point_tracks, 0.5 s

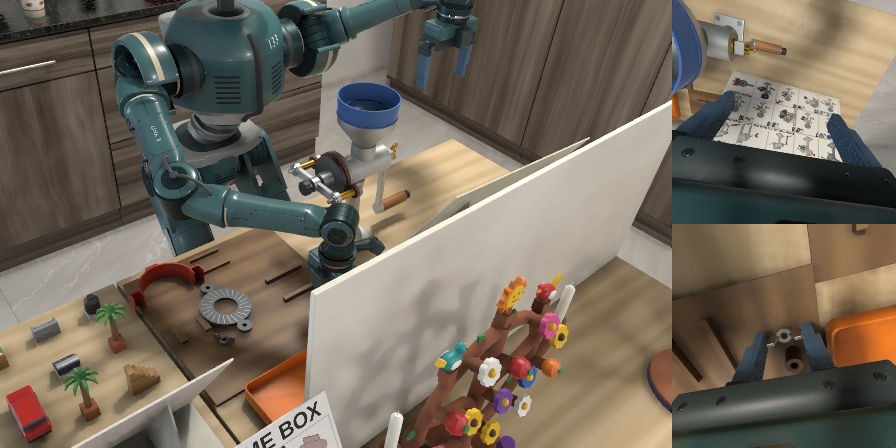R -9 164 1199, -8 78 62, 63 52 -57, 41. L 220 -309 1277, -7 78 62, 77 -35 54, 110. Base. Camera 1682, 7 -78 -62
0: (335.2, 261.1, 1.124)
1: (320.7, 297.3, 1.216)
2: (340.1, 315.8, 1.181)
10: (451.2, 18.4, 1.202)
11: (460.7, 68.4, 1.311)
12: (418.8, 82.4, 1.242)
base: (0.000, 0.000, 0.000)

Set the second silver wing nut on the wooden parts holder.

0: (334.9, 263.1, 1.128)
1: (321.5, 299.9, 1.218)
2: (339.2, 316.7, 1.186)
10: (451.2, 18.4, 1.203)
11: (460.8, 68.4, 1.312)
12: (418.9, 82.4, 1.242)
